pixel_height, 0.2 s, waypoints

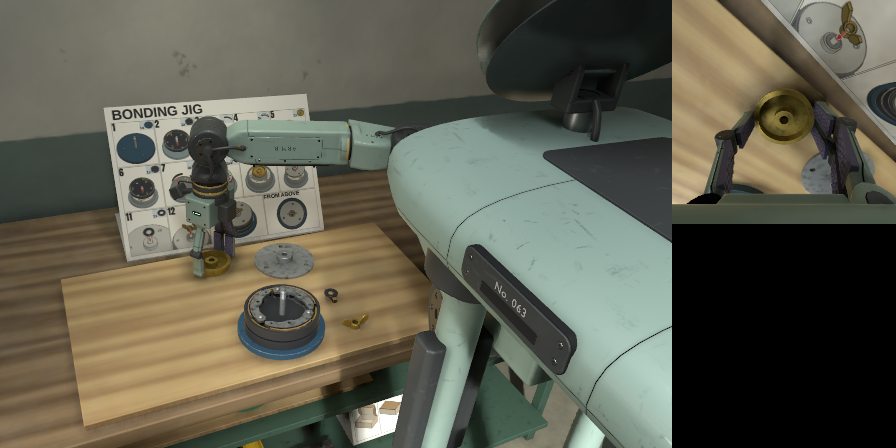R -184 692 976, 0 100 0, 43 0 91, 71. Base. Camera 726, 4 52 85, 100 -8 0

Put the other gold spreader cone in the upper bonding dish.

R211253043500500500491 B500500500
